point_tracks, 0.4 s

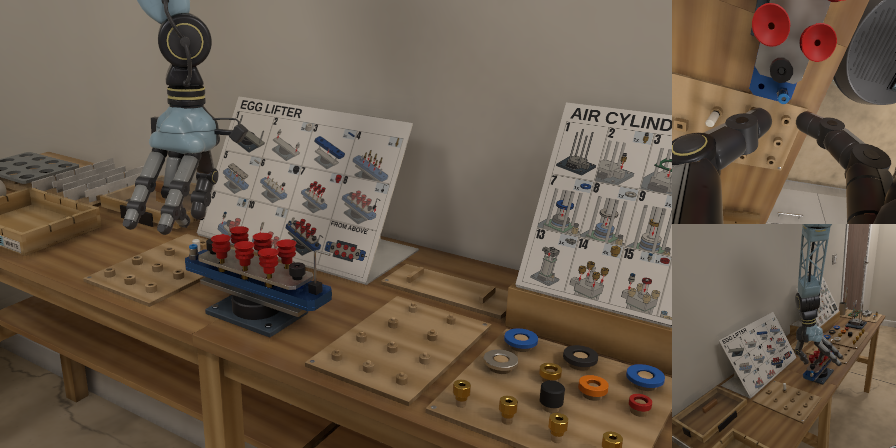R -241 -22 1277, -2 95 30, -35 27 -90, 23, tips 0 -24 176, 30 125 157, 0 22 178, -30 125 157. Base. Camera 1381, -1 -93 -36
0: (187.0, 138.4, 1.241)
1: (196.2, 206.4, 1.296)
2: (182.8, 213.1, 1.257)
3: (0.000, -0.024, 0.176)
4: (0.030, 0.125, 0.157)
5: (0.000, 0.022, 0.178)
6: (-0.030, 0.125, 0.157)
base: (0.000, 0.000, 0.000)

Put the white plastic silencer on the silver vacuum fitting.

0: (186.1, 133.3, 1.251)
1: (193.6, 200.9, 1.307)
2: (186.0, 207.9, 1.266)
5: (0.000, 0.023, 0.178)
